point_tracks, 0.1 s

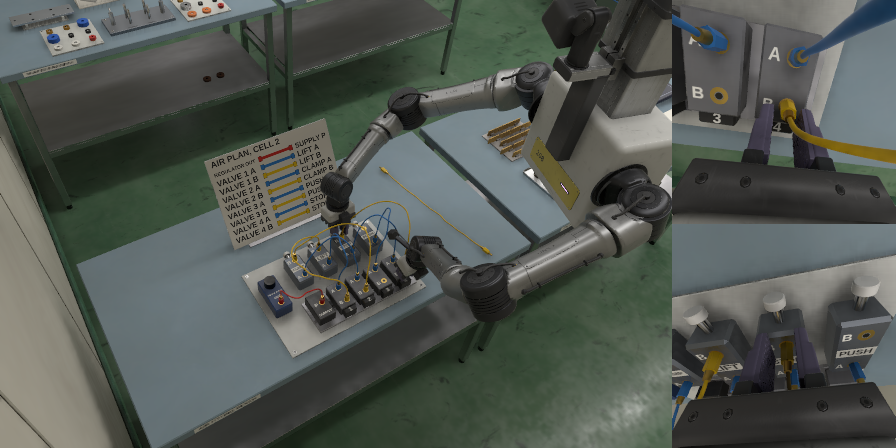R 10 21 1772, 5 76 65, 84 -38 38, 24. L 208 143 1683, -21 44 88, 84 -37 39, 24. Base. Camera 1422, 4 -65 -76
0: (336.4, 200.0, 1.693)
1: (332.2, 232.5, 1.763)
2: (343.9, 227.1, 1.780)
10: (418.2, 255.6, 1.577)
11: (410.4, 268.1, 1.691)
12: (398.8, 274.0, 1.674)
base: (0.000, 0.000, 0.000)

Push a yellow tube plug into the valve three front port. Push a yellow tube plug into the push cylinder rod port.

0: (336.5, 199.3, 1.692)
1: (332.3, 231.9, 1.762)
2: (344.0, 226.5, 1.779)
10: (418.7, 255.2, 1.576)
11: (410.9, 267.7, 1.689)
12: (399.2, 273.7, 1.672)
